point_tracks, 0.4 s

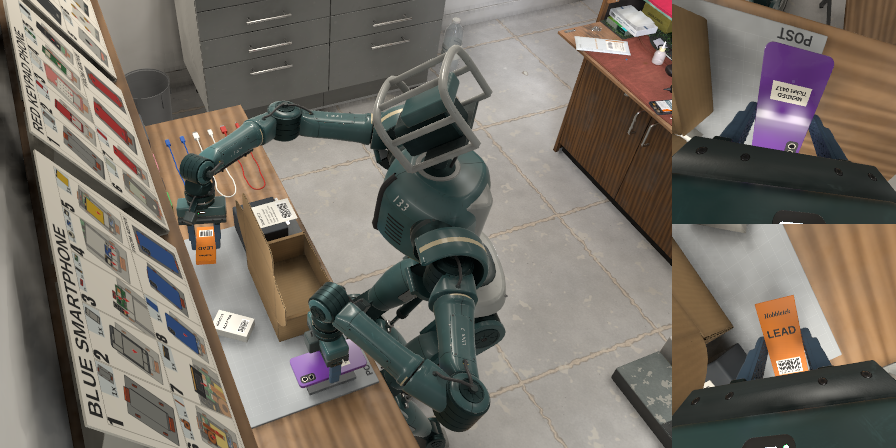R -315 47 1688, -1 82 58, -99 6 -10, 46. L -19 289 1467, -3 68 73, 38 68 -62, 71. Base. Camera 1359, 3 -68 -73
0: (200.0, 201.0, 1.619)
1: (218.7, 241.5, 1.692)
2: (191.2, 243.2, 1.685)
10: (327.0, 328.1, 1.379)
11: (334.1, 378.5, 1.438)
12: (317.8, 343.4, 1.495)
base: (0.000, 0.000, 0.000)

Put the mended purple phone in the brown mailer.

0: (200.0, 200.9, 1.619)
1: (216.7, 241.6, 1.691)
2: (193.3, 243.0, 1.685)
10: (327.5, 325.1, 1.378)
11: (334.2, 373.6, 1.441)
12: (318.7, 342.7, 1.491)
